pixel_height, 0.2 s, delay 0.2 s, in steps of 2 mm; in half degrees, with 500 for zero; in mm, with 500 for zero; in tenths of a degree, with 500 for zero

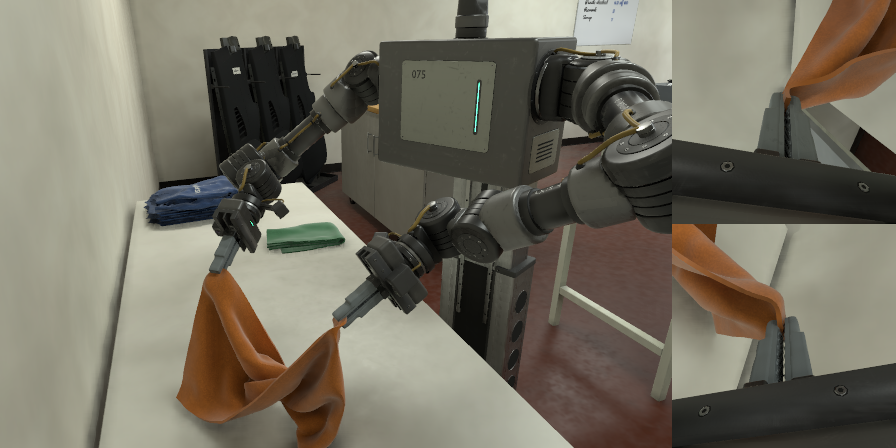R -221 379 761, -28 53 -80, -17 -85 -50, 4. L 3 379 595, -77 50 -39, 55 84 -1, 3. Base. Camera 1446, -1 36 93, 100 2 0

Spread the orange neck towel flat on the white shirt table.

R217268533500500500499 L343315534500500500497 B500500500
